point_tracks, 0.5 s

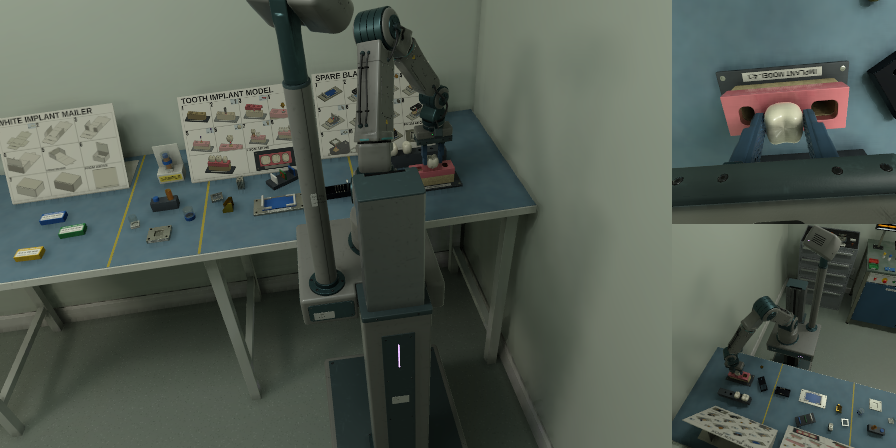R 310 -206 1696, 10 77 63, -99 15 -3, 39. Base. Camera 1032, -10 -77 -63
0: (432.1, 125.6, 1.620)
1: (440.4, 157.4, 1.697)
2: (422.4, 160.0, 1.695)
base: (0.000, 0.000, 0.000)

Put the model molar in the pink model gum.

0: (432.3, 121.7, 1.612)
1: (443.1, 153.5, 1.689)
2: (419.8, 156.8, 1.687)
